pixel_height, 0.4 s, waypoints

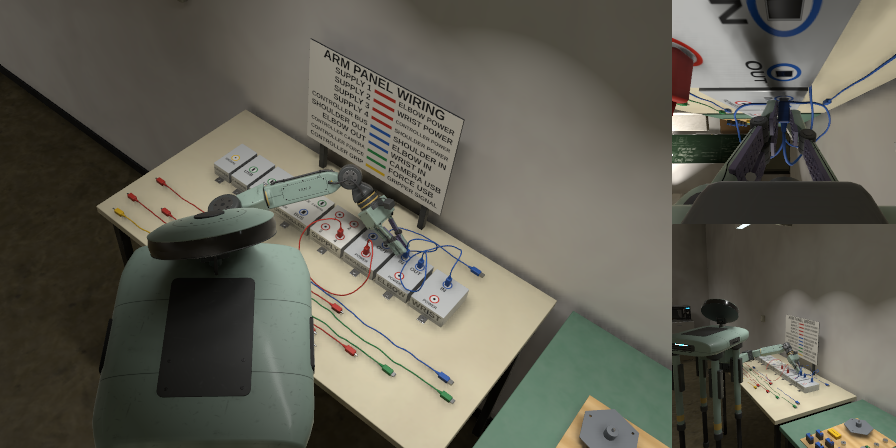R 271 1502 1273, 63 58 -52, 64 -1 77, 15. Base. Camera 1586, 4 74 67, 100 -6 0

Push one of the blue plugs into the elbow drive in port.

R400249066501500501485 B500500500
